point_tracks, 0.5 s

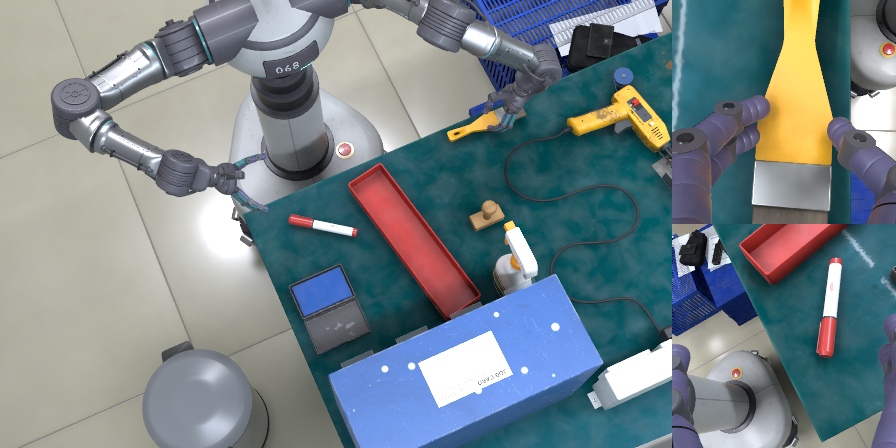R -136 -74 1840, 80 9 59, 1 99 -16, 83, tips 0 -50 96, 8 49 97, -8 49 97. L 310 -204 2016, -44 53 72, -34 -85 41, 27, tips 0 25 96, 8 -12 97, -8 -14 97. Camera 2627, -5 -33 -94
0: (202.1, 174.6, 1.769)
1: (260.1, 154.4, 1.848)
2: (260.2, 210.1, 1.832)
3: (0.000, -0.050, 0.096)
4: (0.008, 0.049, 0.097)
5: (-0.008, 0.049, 0.097)
10: (525.8, 82.2, 1.929)
11: (486.0, 110.8, 2.025)
12: (495.6, 129.7, 2.006)
13: (0.000, 0.025, 0.096)
14: (0.008, -0.012, 0.097)
15: (-0.008, -0.014, 0.097)

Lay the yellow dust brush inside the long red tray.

0: (201.9, 174.6, 1.769)
1: (260.0, 154.4, 1.848)
2: (260.0, 210.1, 1.832)
10: (500.8, 76.0, 1.906)
11: (468.8, 117.9, 1.992)
12: (480.2, 128.4, 1.980)
13: (0.000, 0.011, 0.093)
14: (0.008, 0.002, 0.091)
15: (-0.008, -0.002, 0.093)
